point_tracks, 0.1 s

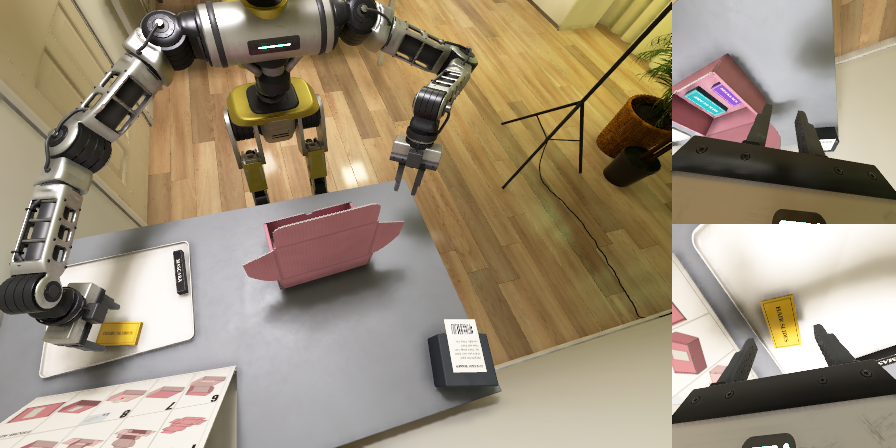R -513 227 671, -6 54 84, -3 -84 54, 80. L 178 -93 771, -11 78 62, 95 27 -18, 33. Base. Camera 801, 6 -48 -87
0: (67.3, 308.9, 0.571)
1: (95.4, 349.2, 0.645)
2: (112.5, 303.3, 0.698)
10: (417.9, 142.3, 0.697)
11: (415.1, 189.2, 0.767)
12: (394.6, 184.0, 0.776)
base: (0.000, 0.000, 0.000)

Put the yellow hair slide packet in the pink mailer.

0: (69.8, 310.0, 0.577)
1: (97.4, 349.8, 0.650)
2: (114.1, 304.2, 0.704)
